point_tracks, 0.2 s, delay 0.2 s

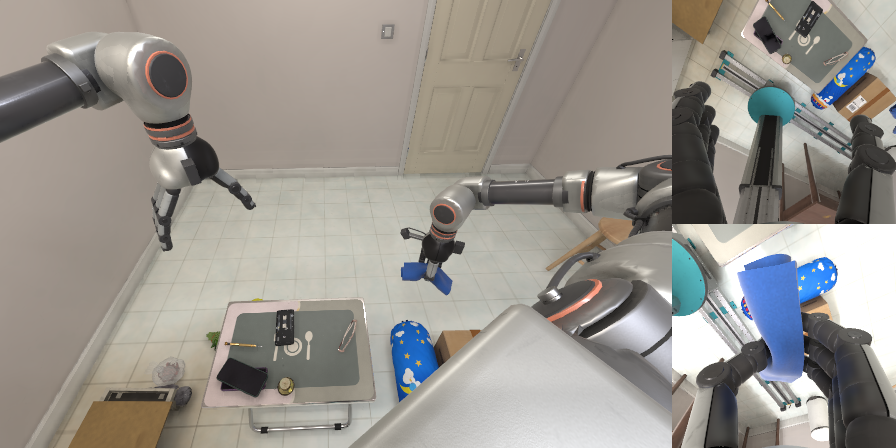R 256 132 787, 0 73 68, 33 -64 69, 12, tips 0 -15 145, 23 12 147, 0 14 147, -23 12 147. L -225 -12 500, 0 73 68, 83 -39 41, 126, tips 0 76 145, 23 -74 147, 0 -74 147, -23 -74 147. Base. Head -34 43. Camera 1067, 0 -73 -68
0: (438.1, 240.9, 0.705)
1: (426.8, 275.2, 0.776)
2: (428.1, 266.5, 0.798)
3: (0.000, -0.015, 0.145)
4: (0.023, 0.012, 0.147)
5: (0.000, 0.014, 0.147)
6: (-0.023, 0.012, 0.147)
10: (181.7, 155.2, 0.418)
11: (246.6, 201.6, 0.530)
12: (162.1, 233.0, 0.470)
13: (0.000, 0.076, 0.145)
14: (0.023, -0.074, 0.147)
15: (0.000, -0.074, 0.147)
16: (-0.023, -0.074, 0.147)
base: (0.000, 0.000, 0.000)
head: (-0.599, 0.749)

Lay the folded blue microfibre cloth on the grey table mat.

0: (439.0, 241.1, 0.705)
1: (427.5, 275.1, 0.777)
2: (428.7, 266.8, 0.798)
3: (0.000, -0.014, 0.145)
4: (0.023, 0.013, 0.146)
5: (0.000, 0.013, 0.147)
6: (-0.023, 0.013, 0.146)
10: (183.4, 154.9, 0.417)
11: (247.8, 201.5, 0.529)
12: (163.3, 232.7, 0.469)
base: (0.013, 0.021, 0.037)
